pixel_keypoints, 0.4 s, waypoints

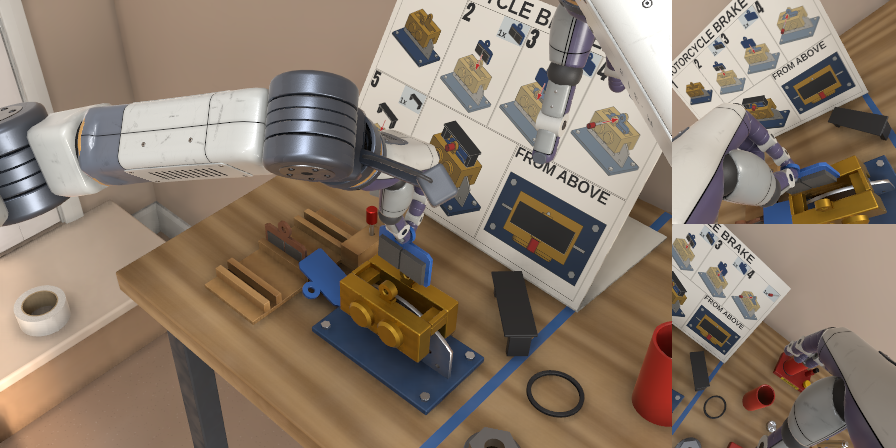R 184 -82 591, 2 76 65, 68 -49 55, 96, tips 15 -12 123, 21 106 124, 4 106 125, -13 107 122, -28 104 102. L 69 5 800, 7 70 71, -59 61 -53, 0, tips 15 -43 123, 17 -51 124, 7 -45 62, -10 -43 56, -22 -41 51. Camera 1554, -2 -76 -65

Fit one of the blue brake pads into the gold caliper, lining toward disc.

R783115500 L565380499561523503571502503t502488496i502511495m500501500r500500500l500500500
